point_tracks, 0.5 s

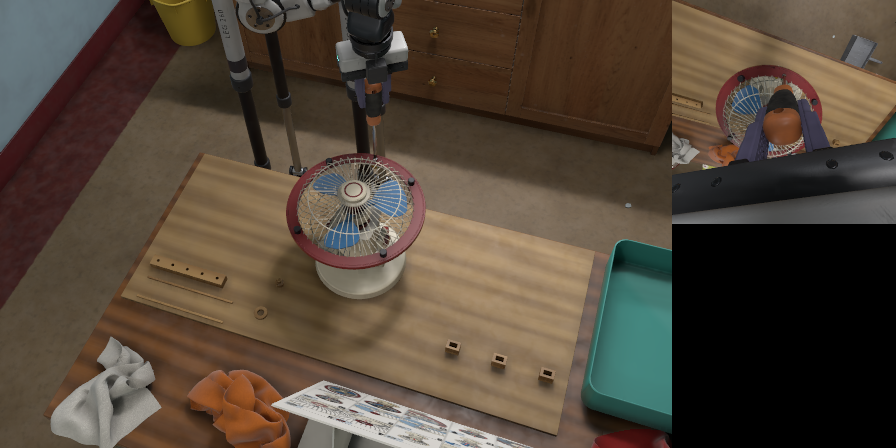R 65 -222 1260, 7 55 83, 98 -20 5, 31. Base. Camera 1297, -8 -56 -83
0: (370.5, 44.3, 1.161)
1: (358.0, 99.0, 1.259)
2: (386.4, 93.6, 1.262)
base: (0.000, 0.000, 0.000)

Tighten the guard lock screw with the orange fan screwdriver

0: (369.8, 41.1, 1.156)
1: (367.5, 95.8, 1.254)
2: (378.0, 92.1, 1.257)
